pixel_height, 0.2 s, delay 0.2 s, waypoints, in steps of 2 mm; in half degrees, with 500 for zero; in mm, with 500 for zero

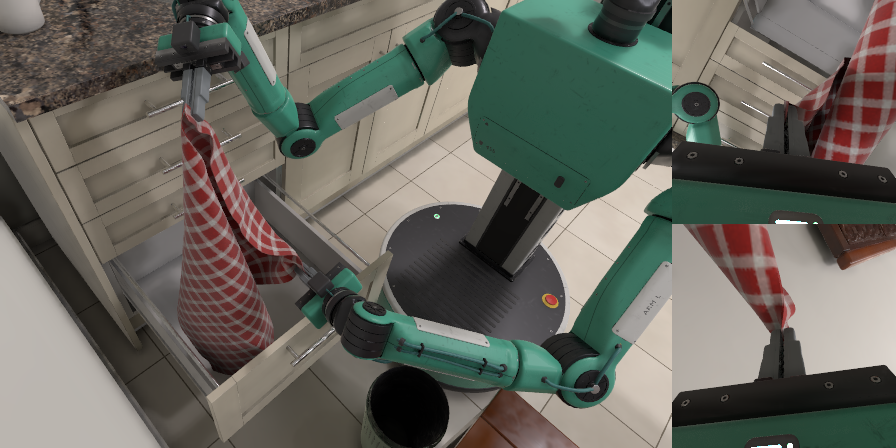R -155 400 519, 5 37 -93, 94 -34 -9, 2. L 14 742 495, -51 38 77, -69 34 -63, 2. Camera 1353, 8 76 64, 99 -11 0

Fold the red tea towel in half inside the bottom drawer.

R182119472513512503498 L329249330512489471498
